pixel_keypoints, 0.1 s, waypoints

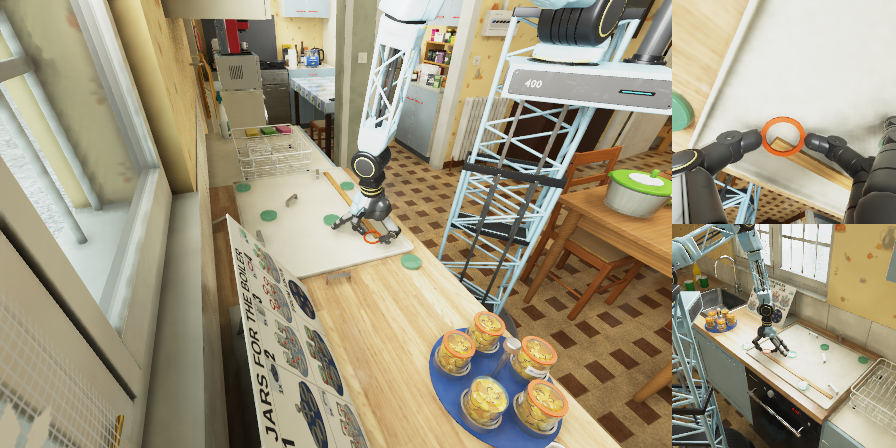R 114 41 951, 9 74 67, -81 -33 48, 51, tips 0 -39 159, 30 125 157, 0 35 162, -30 121 160. Camera 589, 2 -82 -57

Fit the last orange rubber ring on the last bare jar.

R533474500543523503526513498t500501502i500500500m500499500r500504497
